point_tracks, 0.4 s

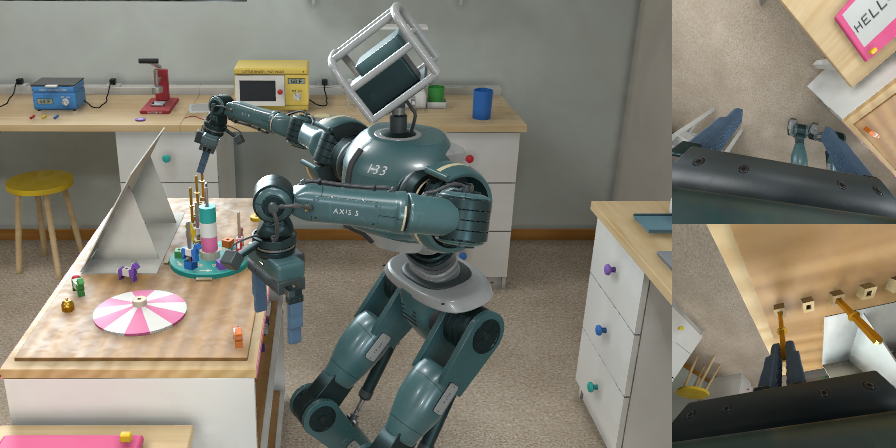R -411 -170 2443, -35 87 35, 2 38 -92, 7. L -96 154 1295, 0 93 38, -51 -33 80, 110. Base. Camera 887, 0 -93 -38
0: (212.0, 131.5, 2.401)
1: (201.0, 165.8, 2.456)
2: (199.8, 168.6, 2.430)
10: (274.1, 250.7, 1.250)
11: (258.4, 302.1, 1.347)
12: (294.8, 336.0, 1.243)
base: (0.000, 0.000, 0.000)

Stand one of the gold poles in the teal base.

0: (211.8, 128.6, 2.397)
1: (200.7, 163.3, 2.449)
2: (199.8, 165.4, 2.430)
10: (274.0, 250.7, 1.250)
11: (258.4, 302.1, 1.347)
12: (294.8, 336.0, 1.243)
